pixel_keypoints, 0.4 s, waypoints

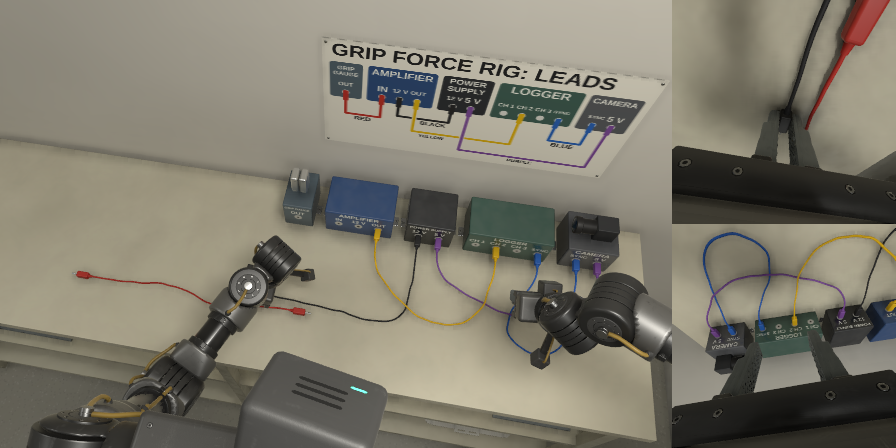R 371 139 1088, 4 -6 100, -100 -6 4, 55. L -179 155 1303, -30 41 86, -17 87 -47, 13. Base. Camera 1235, -1 -47 -88

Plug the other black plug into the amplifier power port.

L434565479422596485427581482 B500500500
